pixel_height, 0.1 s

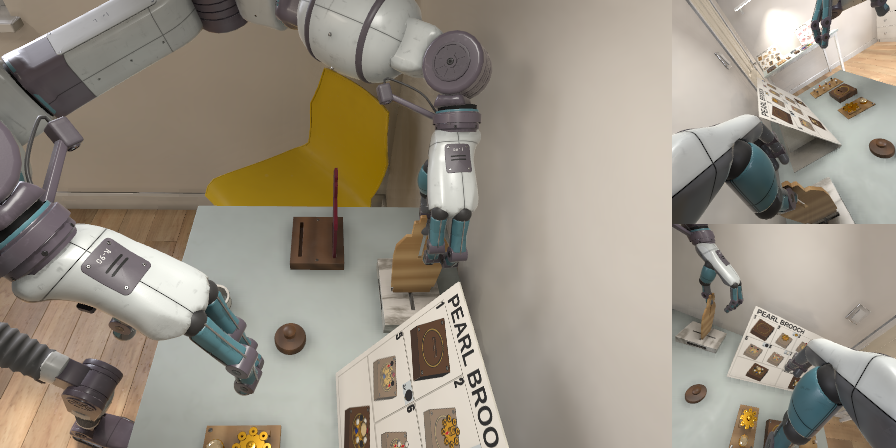R -146 412 209, 0 100 0, 96 0 -29, 119, tips 21 -13 152, 30 130 154, 6 130 155. L 158 500 434, -1 100 -4, -8 3 100, 40, tips 21 -28 153, 30 -88 155, 6 -88 155. Camera 710, 2 73 68, 100 -2 0

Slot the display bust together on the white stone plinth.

R184345298 L430238212500500500501t500500501i500500500m500500500
